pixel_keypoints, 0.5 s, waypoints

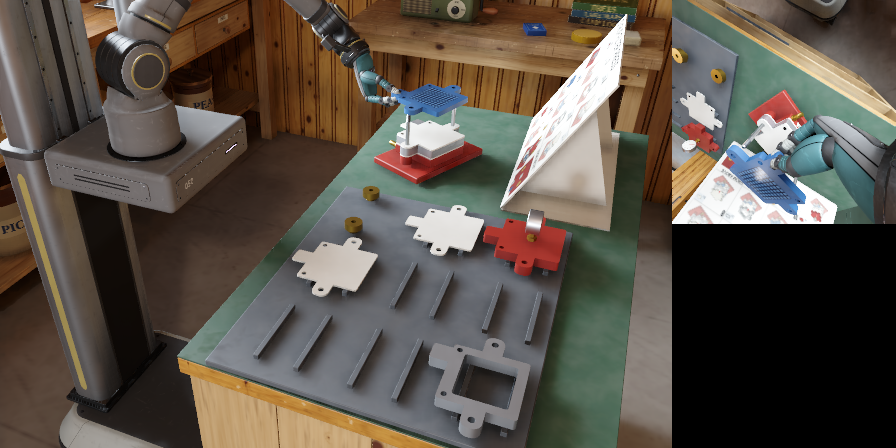R 121 -263 1346, 75 36 -56, 2 83 56, 0, tips 13 35 105, 18 45 105, 4 47 107. Base. Camera 657, -1 -84 -55

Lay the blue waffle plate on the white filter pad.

R518280509559297505559310505t506538475i497475485m501482489 B500500500
